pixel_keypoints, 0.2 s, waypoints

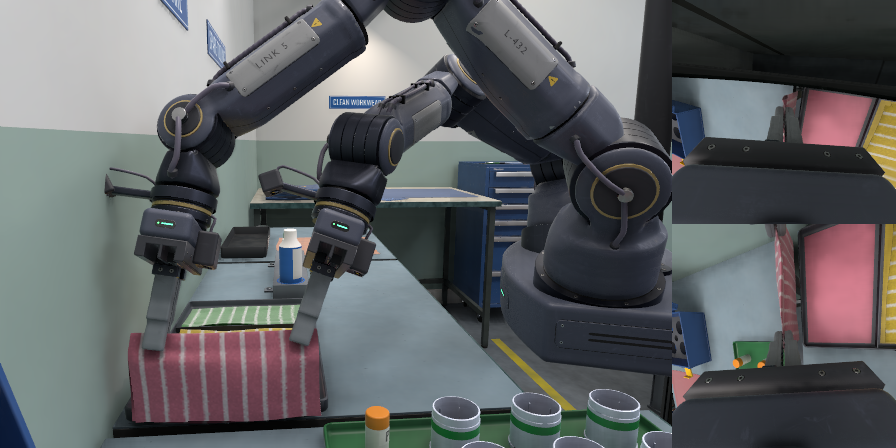R -35 112 518, -31 92 -25, -11 22 97, 2. L -181 115 502, -12 96 -23, -11 22 97, 2. Base. Camera 291, 0 -99 -16

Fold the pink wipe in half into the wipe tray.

R501503519466656516465658523 L347499519326666516322666525 B500500500
